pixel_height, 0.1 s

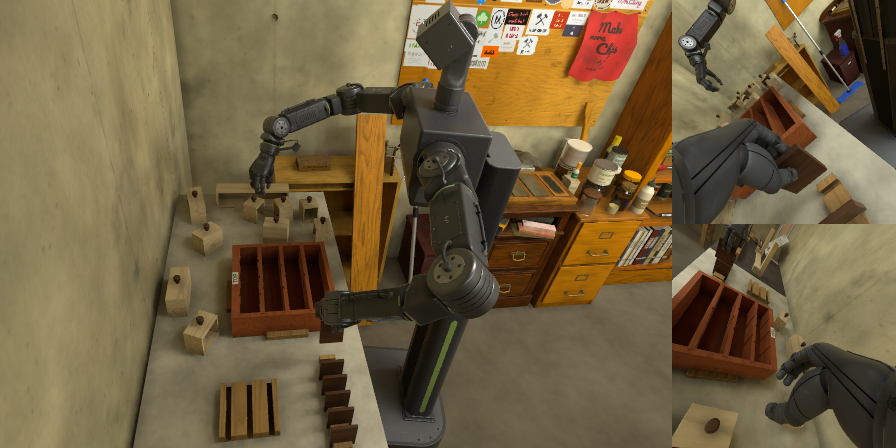R -157 838 1245, 0 100 0, -38 0 -92, 30, tips 13 18 105, 20 61 105, 5 61 105, -8 34 55, -18 33 50. L 71 908 756, 0 100 0, 16 0 -99, 3, tips 13 -31 104, 21 -46 105, 5 -46 105, -8 -34 48, -18 -34 44. Base. Camera 1068, 5 61 79, 100 -9 0

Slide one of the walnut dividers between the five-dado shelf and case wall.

R264188231500500500501t500499500m501500500r500500499l500500500 L324320160497500499497t501486495i497508497m499506497r499499499l500499499 B500500500
